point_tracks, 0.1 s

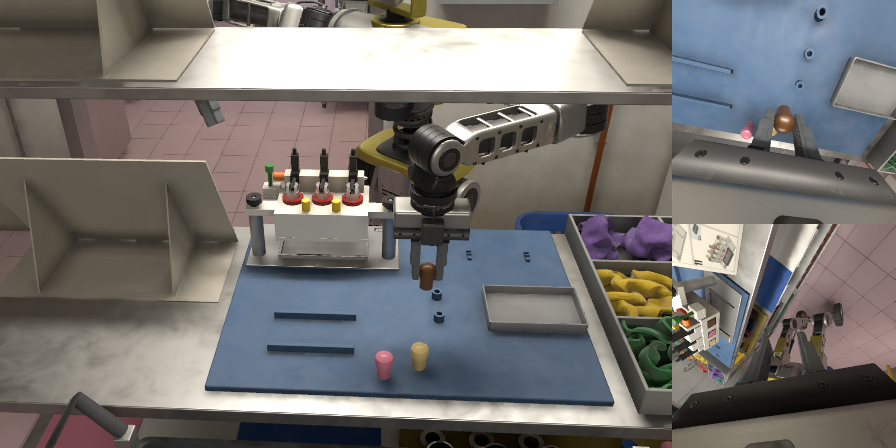R -267 -229 1441, 38 90 22, -56 3 83, 36. L 143 73 1031, 2 84 54, 100 2 -7, 26. Base. Camera 1637, -2 -84 -54
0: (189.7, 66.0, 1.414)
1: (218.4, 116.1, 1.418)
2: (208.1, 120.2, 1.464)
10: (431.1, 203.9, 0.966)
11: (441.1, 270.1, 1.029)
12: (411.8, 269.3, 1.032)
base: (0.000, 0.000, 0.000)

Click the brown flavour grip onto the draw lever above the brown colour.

0: (189.7, 65.7, 1.414)
1: (218.4, 115.8, 1.418)
2: (208.0, 119.9, 1.464)
10: (407.1, 179.6, 0.984)
11: (410.2, 245.8, 1.049)
12: (397.3, 245.4, 1.050)
